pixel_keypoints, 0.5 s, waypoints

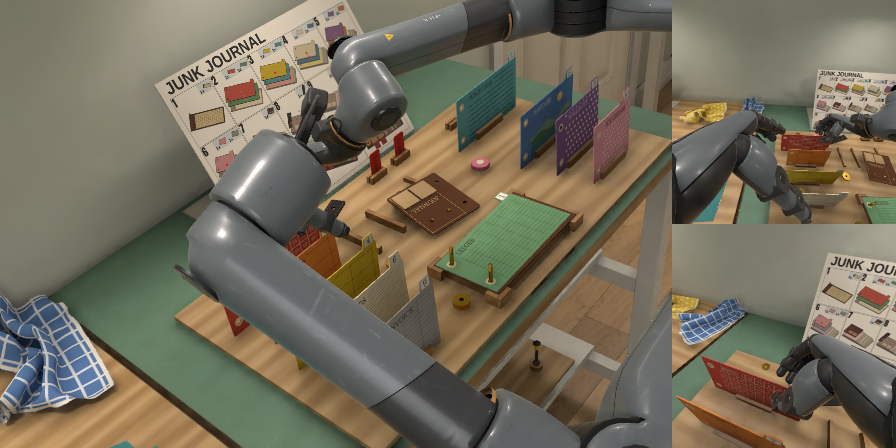R -64 -4 1112, -14 96 25, -72 -27 64, 24, tips 17 27 123, 25 67 125, 6 67 125, -14 68 121. L -51 1 823, 44 27 85, 88 6 -48, 96, tips 17 13 122, 29 -106 123, 6 -107 125, -18 -107 121. Base. Camera 1581, -14 -78 -61

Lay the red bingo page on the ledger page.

R463389503462517504443505502t500501500i500499500m500500500r500499500 L387448500 B500500500
